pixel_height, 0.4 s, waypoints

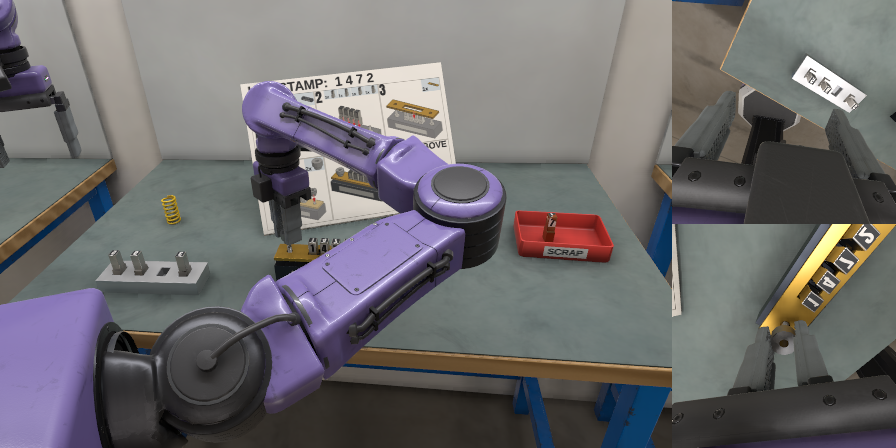R -106 436 703, 0 100 0, 61 0 -80, 23. L -474 270 702, 0 100 0, 97 0 25, 94. Camera 519, -3 52 86, 100 5 0

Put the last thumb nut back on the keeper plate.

R287233081500500500477 L037152249
